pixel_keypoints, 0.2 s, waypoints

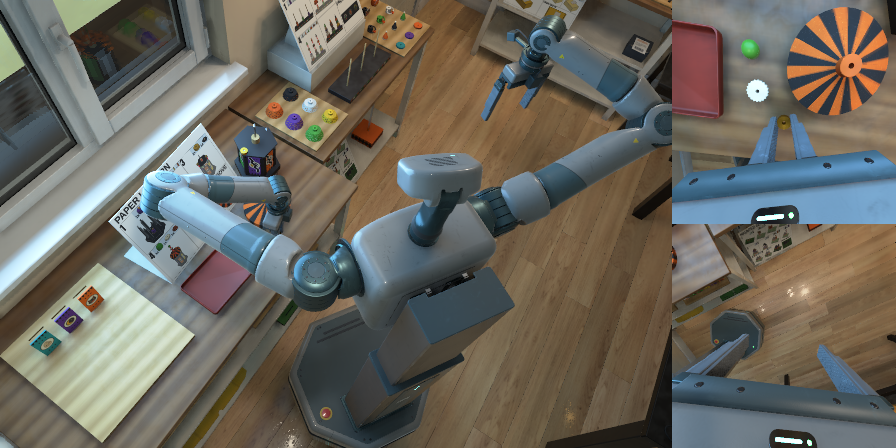R 487 -331 1410, -9 49 86, 90 -32 28, 128. L -194 32 1641, -9 50 86, 30 -81 50, 23. Base. Camera 1490, 9 -49 -87

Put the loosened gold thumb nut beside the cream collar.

R685281500646337501687318500 L441491511443514507440522514 B500500500
